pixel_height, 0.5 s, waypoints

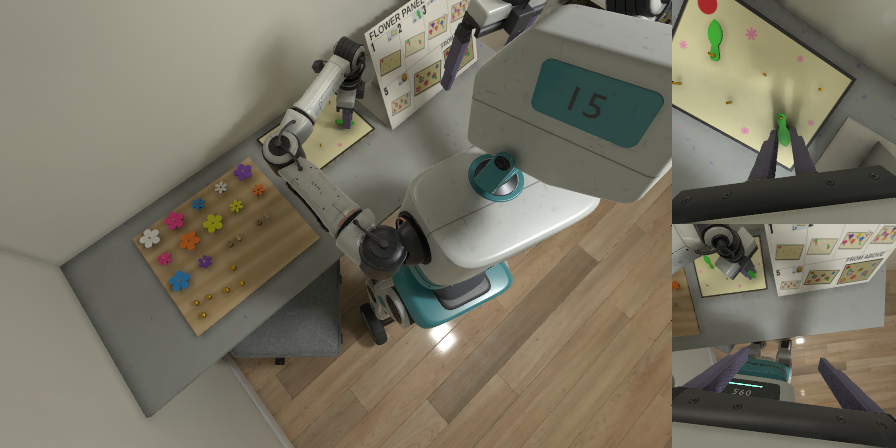R 277 557 546, 0 100 0, 90 0 43, 128. L 19 891 679, 0 100 0, 16 0 99, 22. Base. Camera 930, -2 94 35, 100 2 0

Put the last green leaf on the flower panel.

R475069374 L347122027500500500515 B501500500
